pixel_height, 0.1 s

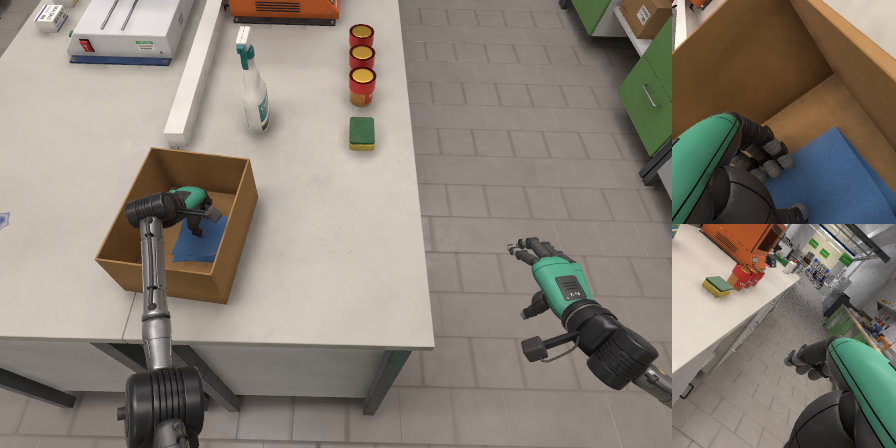R 342 680 319, -6 91 41, -11 -41 90, 96, tips 15 -12 123, 21 106 124, 4 106 125, -12 107 122, -28 104 102. L -285 809 514, 0 100 -2, -9 -2 -100, 33, tips 15 -23 124, 21 -71 126, 4 -71 125, -13 -71 122, -28 -74 109. Camera 832, 2 84 54, 100 -2 0

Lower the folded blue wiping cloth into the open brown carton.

Rt500500500i500499501m500500500r500499500l500501500 L200219040500497500501t500500500i500500500m500500500r500500500l500500500
